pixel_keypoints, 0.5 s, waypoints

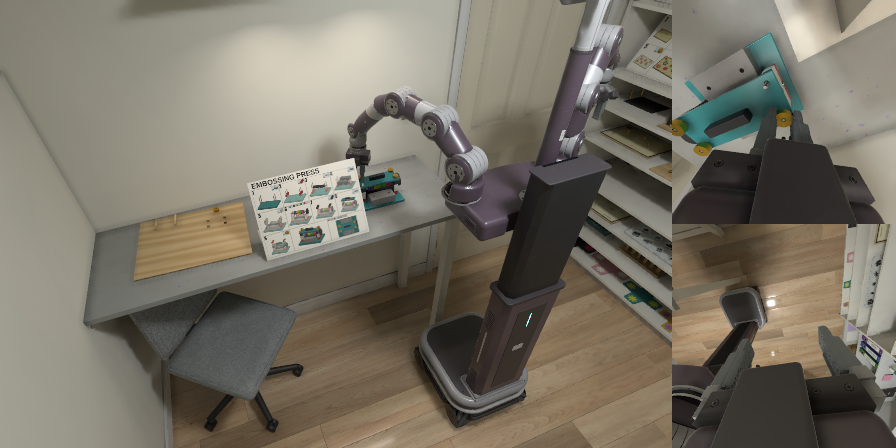R 974 -410 1587, 6 76 65, 94 -26 22, 94. L 97 -205 1745, 5 76 65, -96 -15 25, 22. Base. Camera 1094, -5 -76 -65

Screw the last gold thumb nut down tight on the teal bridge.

R758297500 L521390499515425500528427498 B500500500
